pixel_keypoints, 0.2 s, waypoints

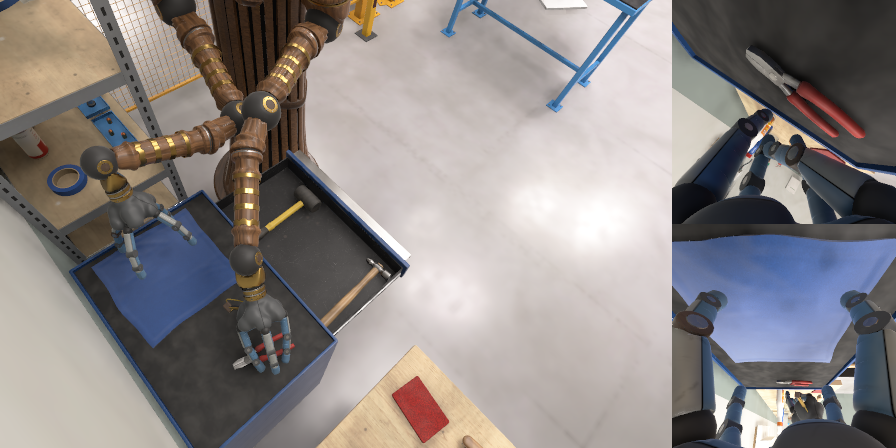R -515 58 1160, 19 73 66, 98 -11 -17, 195, tips 0 -110 179, 110 0 179, 0 109 179, -109 0 179. L -172 358 1085, 19 95 24, -30 -18 94, 0, tips 0 -28 160, 32 -5 189, -1 -36 190, -32 -4 189. Camera 2147, 10 -49 -87

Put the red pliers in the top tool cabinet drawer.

R299482500i500500500m500500500r500500500 L424641519434697517435702518t500495495i500500500m500503500r500500500
